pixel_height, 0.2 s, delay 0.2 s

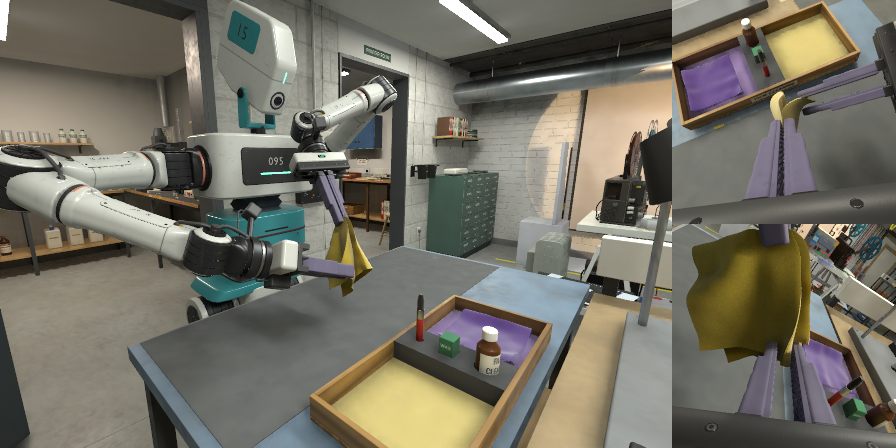R 13 221 602, 81 32 50, 59 -39 -71, 16. L 9 131 684, 33 78 -53, -86 2 -51, 3. Base. Camera 364, 0 20 98, 100 1 0

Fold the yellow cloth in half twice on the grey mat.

R342271143500500500493 L340218233500500500501 B500500500
